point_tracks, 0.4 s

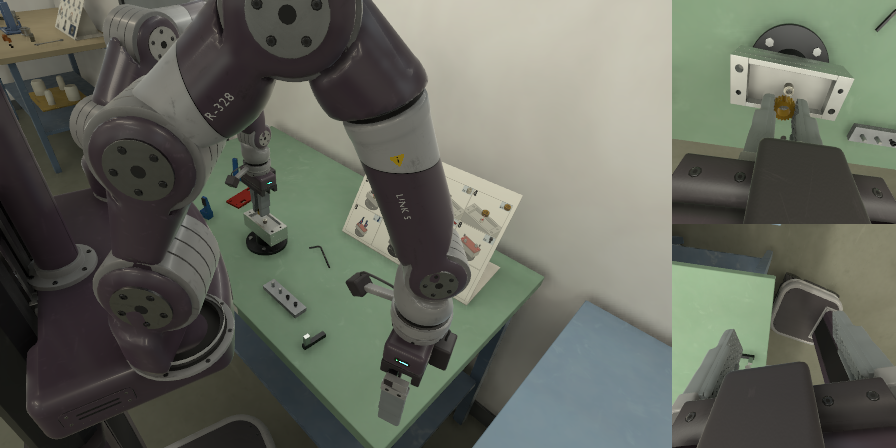R 93 214 569, -3 79 62, -47 53 -71, 94. L -206 -42 1148, -4 78 62, 69 47 -55, 20. Base. Camera 1602, 3 -79 -62
0: (417.0, 324.0, 0.495)
1: (417.0, 349.0, 0.609)
2: (387.5, 416.2, 0.529)
10: (256.7, 170.0, 1.074)
11: (264.5, 211.0, 1.137)
12: (255.9, 204.4, 1.159)
base: (0.000, 0.000, 0.000)

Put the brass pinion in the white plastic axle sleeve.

0: (416.4, 323.5, 0.495)
1: (416.6, 348.6, 0.609)
2: (386.9, 415.7, 0.529)
10: (259.6, 175.3, 1.083)
11: (265.2, 214.0, 1.151)
12: (261.0, 210.7, 1.163)
